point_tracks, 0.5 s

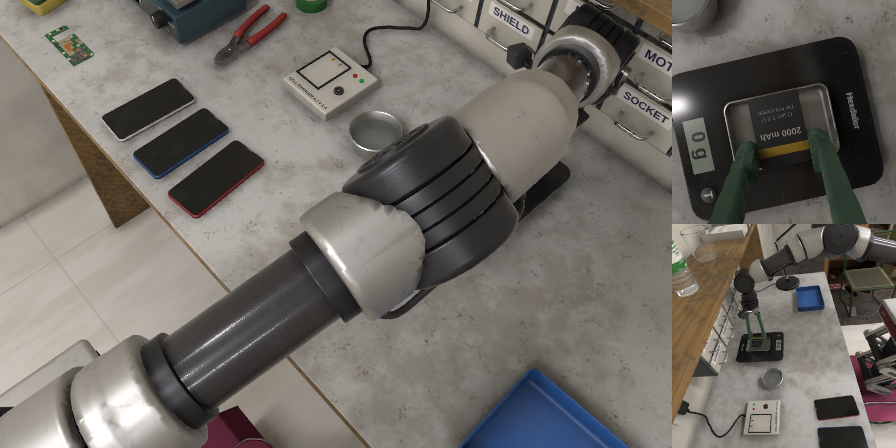R 246 -89 943, -11 38 92, 76 -56 33, 45. Camera 808, 0 -54 -84
0: (538.3, 117.5, 0.833)
1: (489.9, 173.8, 0.932)
2: (520.2, 150.0, 0.954)

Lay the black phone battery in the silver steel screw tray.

0: (536.9, 121.0, 0.838)
1: (490.5, 175.5, 0.938)
2: (518.1, 153.8, 0.957)
